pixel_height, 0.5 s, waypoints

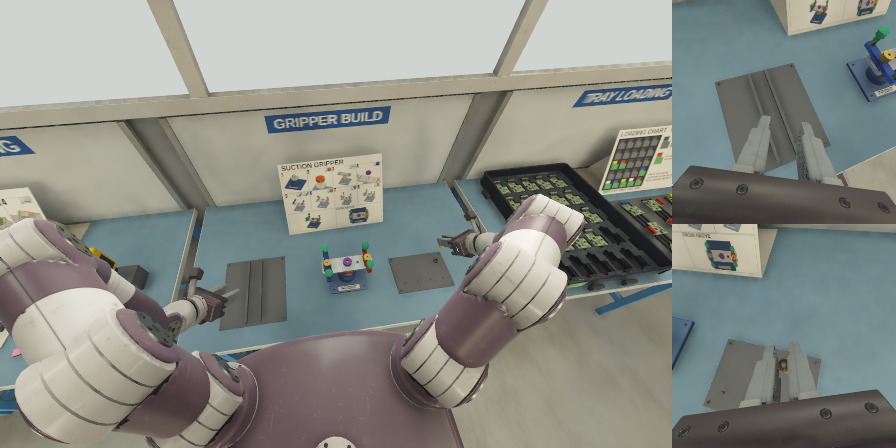R 381 743 491, -33 74 58, 86 -1 51, 15. L -312 702 283, 22 75 62, 94 1 -35, 32. Base. Camera 902, 0 80 60, 100 0 0

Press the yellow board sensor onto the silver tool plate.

R395239206500454500485 L228291200 B500500500
